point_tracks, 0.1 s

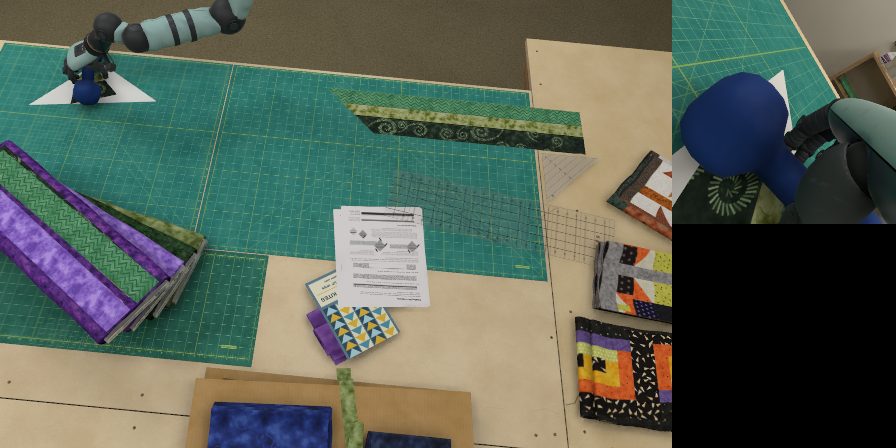R -720 -431 1628, -10 23 97, -98 16 -14, 64, tips 15 7 125, 24 86 126, 5 87 125, -14 86 122, -36 86 109. Base. Camera 1296, 4 -47 -88
0: (74.9, 54.6, 1.512)
1: (104.4, 74.4, 1.633)
2: (74.7, 78.0, 1.622)
3: (0.015, 0.007, 0.125)
4: (0.024, 0.086, 0.126)
5: (0.005, 0.087, 0.125)
6: (-0.014, 0.086, 0.122)
7: (-0.036, 0.086, 0.109)
base: (0.000, 0.000, 0.000)

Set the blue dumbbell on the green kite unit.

0: (73.2, 51.1, 1.500)
1: (104.2, 71.1, 1.622)
2: (71.7, 75.0, 1.610)
3: (0.015, 0.002, 0.125)
4: (0.025, 0.091, 0.126)
5: (0.005, 0.092, 0.125)
6: (-0.015, 0.092, 0.122)
7: (-0.037, 0.091, 0.109)
